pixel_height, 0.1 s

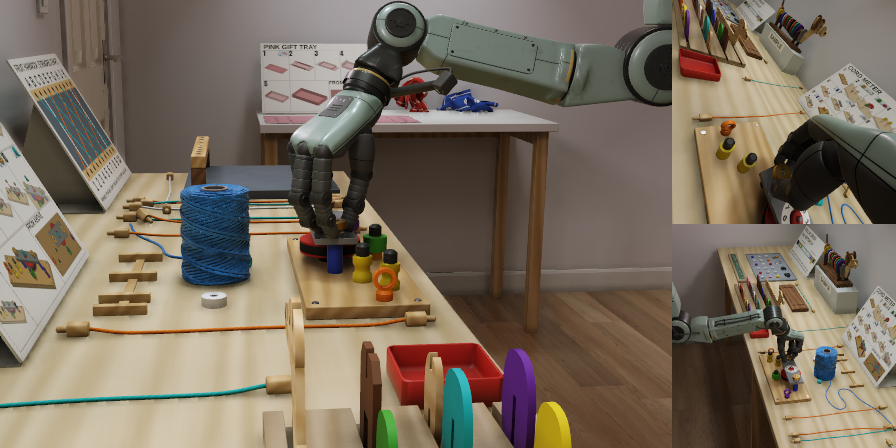R 2 235 1104, 0 100 0, -73 0 -68, 18, tips 19 37 148, 31 74 149, 8 74 149, -14 52 68. Camera 318, 0 21 98, 100 -1 0

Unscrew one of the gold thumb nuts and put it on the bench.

R334220082499464499485t502526491i498489496m499489495r500499501
